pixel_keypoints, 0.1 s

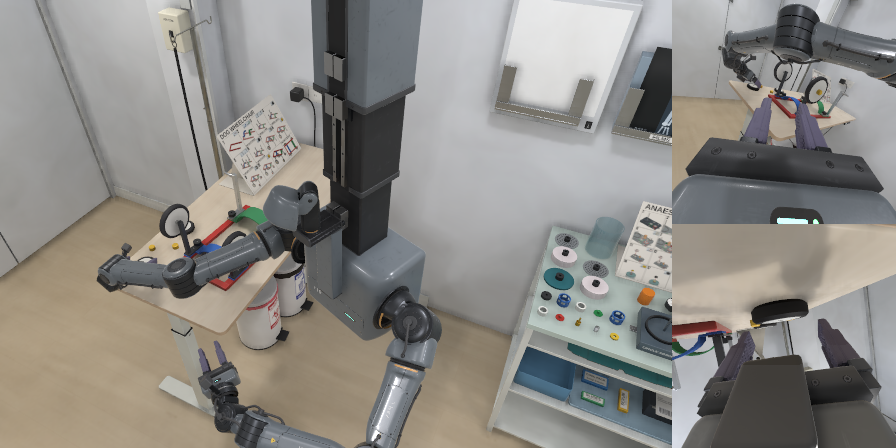R -715 137 1823, 8 -20 98, -100 -5 7, 92. L -350 351 1381, -42 -67 61, 89 -42 16, 36. Base. Camera 2228, -1 -75 -66

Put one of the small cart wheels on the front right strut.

R291568501 B500500500
